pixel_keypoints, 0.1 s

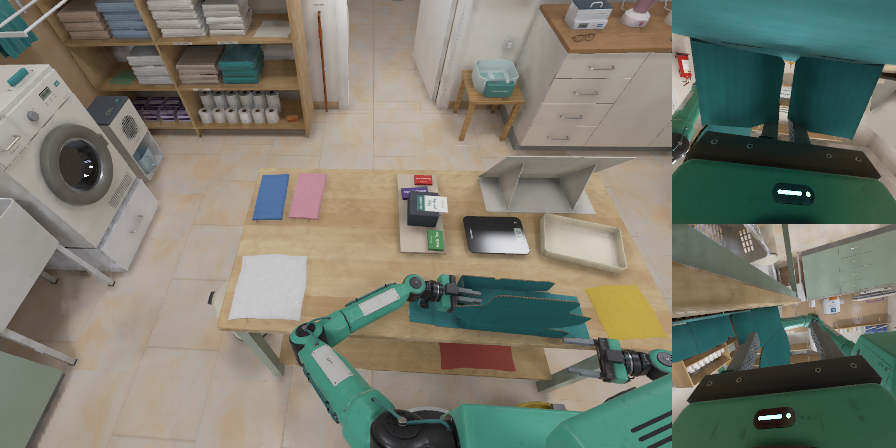R 689 387 988, -92 1 39, -23 79 -56, 74. L 451 236 1077, 99 15 -1, 13 -84 53, 14. Base. Camera 1988, -5 -58 -81

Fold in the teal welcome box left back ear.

R782703500729673498734716503 L601602507637601508638620504 B500500500
